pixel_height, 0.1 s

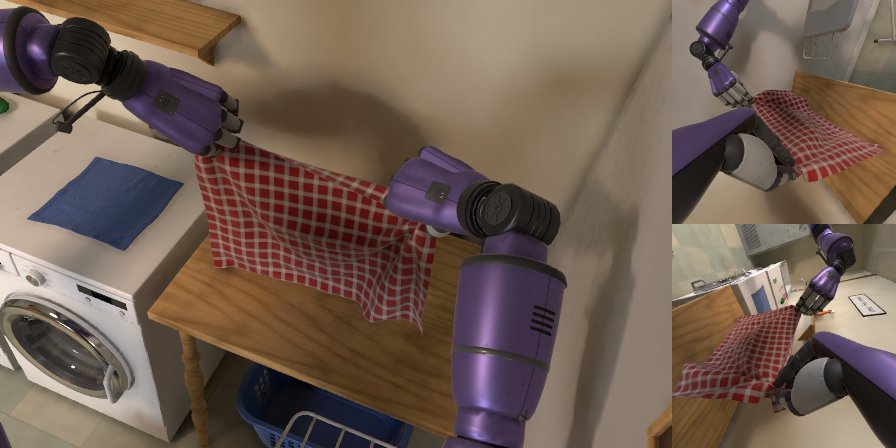R 250 786 838, 25 74 62, -89 -8 45, 0, tips 27 68 218, 38 93 220, 7 91 219, -22 88 213, -48 91 191. L -193 784 1009, 24 74 63, -87 -12 47, 0, tips 26 -67 219, 36 -91 221, 6 -90 220, -22 -88 212, -48 -92 191. Camera 1222, 7 70 71, 100 -9 0

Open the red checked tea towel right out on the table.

R424211472505498496500t503526491i498485494m500494497 L202139471505501498500t503471490i499517494m501507496r500500500
